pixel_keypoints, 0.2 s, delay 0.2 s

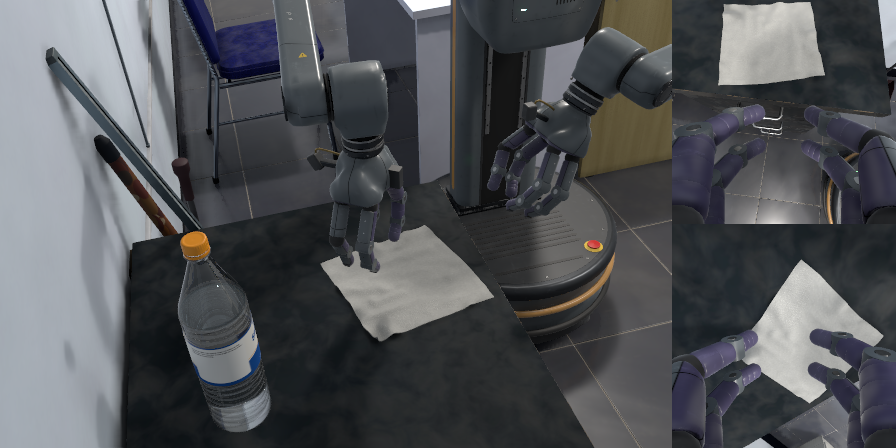R 55 32 1106, 9 78 61, 44 -58 68, 58, tips 22 -38 176, 22 39 175, -22 39 176, -22 -38 176. L 303 -49 1202, -47 79 39, -30 -57 77, 44, tips 22 32 176, 22 -31 176, -22 -31 176, -22 31 176. Camera 817, -10 -78 -62

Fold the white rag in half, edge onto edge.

R528451509529562510536522507t500507500i500493500m500493500r500506500 L675380469625457468647488464t500500500i500500500m500500500r500500500
